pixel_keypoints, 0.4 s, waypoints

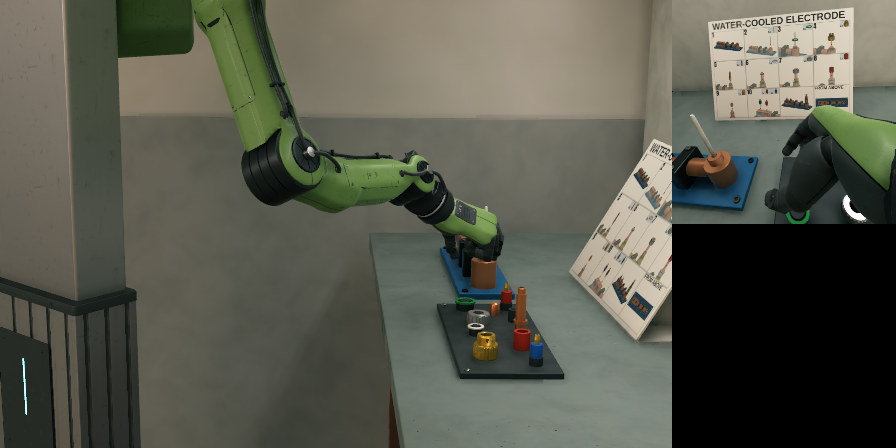R 235 50 1902, 9 65 76, 99 4 -15, 32, tips 15 15 124, 15 79 126, 6 44 74, -10 40 66. Base. Camera 560, 1 -98 -22

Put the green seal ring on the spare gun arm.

R632497486614581478647583478t500499500i500500500m500500500r500500500 B500500500
